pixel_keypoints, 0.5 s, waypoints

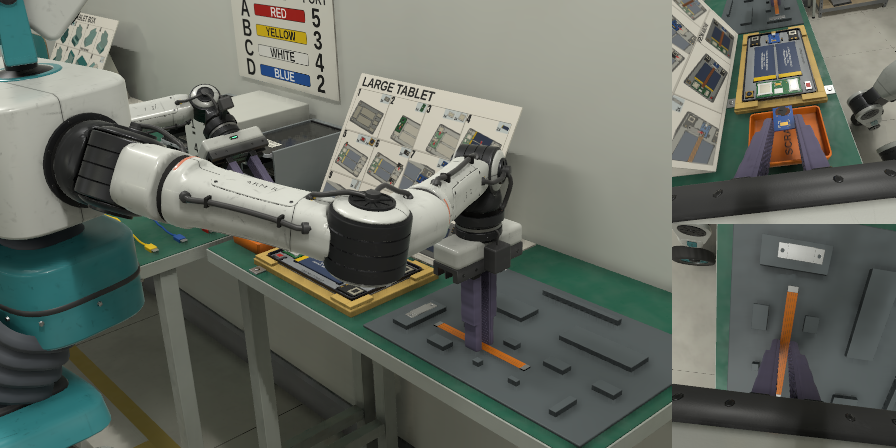R 206 164 1229, 7 92 39, 79 -29 54, 13. L -129 -34 1631, 51 80 -31, -78 29 -55, 31. Base. Camera 654, -7 -92 -39

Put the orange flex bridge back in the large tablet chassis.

R634520499628638500642628498 L402399500422477501442468499 B500500500
